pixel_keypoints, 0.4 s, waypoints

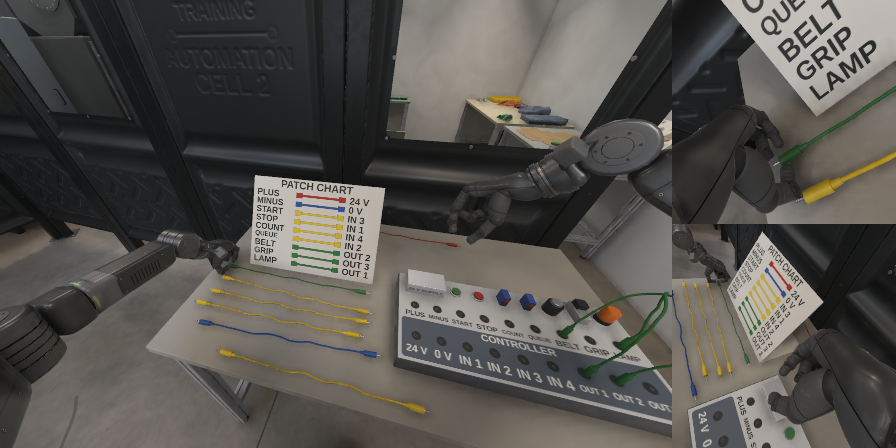R 252 16 443, -28 86 42, -52 -50 69, 12, tips 15 27 124, 15 66 125, 6 44 74, -10 41 66, -21 39 60. L -363 145 770, 0 79 61, -24 59 -77, 12, tips 17 -28 106, 17 -66 108, 6 -44 74, -10 -40 66, -21 -40 59. Base. Head 0 34. Camera 1384, 0 -79 -61

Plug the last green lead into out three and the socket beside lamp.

R660424500633517500618504500t500500500i500500500m500500499r500500499l500500499 L383523502t500500500i500500500m500500500r500500500l499500499 B500500500 E500500
